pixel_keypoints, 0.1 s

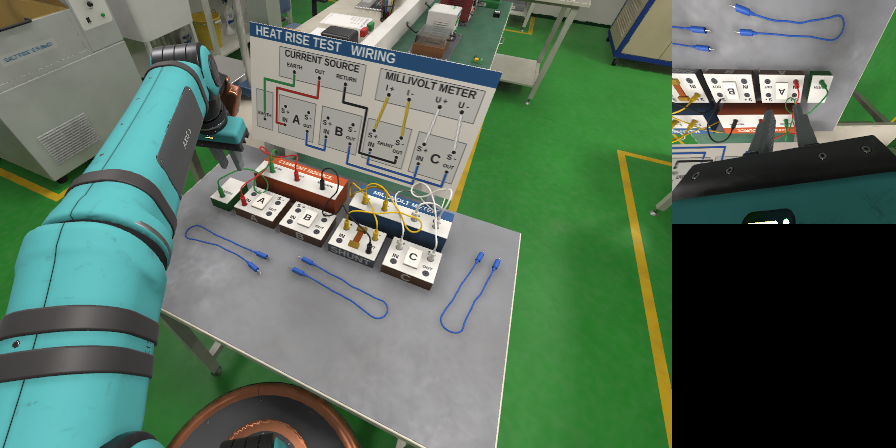R -230 -134 707, 3 46 89, -98 -14 11, 26. Camera 1484, 2 -65 -76

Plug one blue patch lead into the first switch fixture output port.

R381356503406430483385430473
